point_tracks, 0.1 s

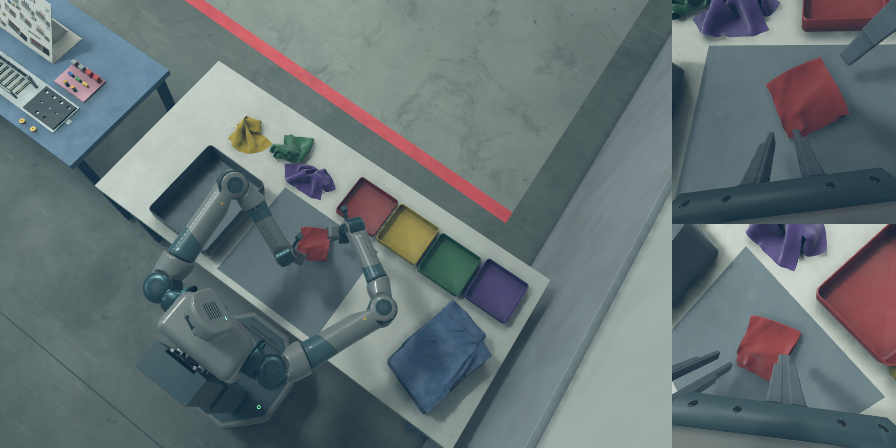R -15 60 2192, -32 19 93, 94 2 33, 0. L -177 121 2201, 5 0 100, 91 40 -5, 33. Base. Camera 2976, 5 -34 -94
0: (340.8, 232.3, 2.080)
1: (329.2, 237.1, 2.188)
2: (333.6, 237.2, 2.195)
10: (289.8, 252.8, 2.081)
11: (299.4, 253.8, 2.200)
12: (288.1, 248.8, 2.203)
base: (0.000, 0.000, 0.000)

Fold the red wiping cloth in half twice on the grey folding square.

0: (340.7, 232.1, 2.081)
1: (329.1, 237.1, 2.188)
2: (333.6, 237.1, 2.195)
10: (286.5, 247.1, 2.062)
11: (296.2, 252.1, 2.179)
12: (285.0, 245.2, 2.184)
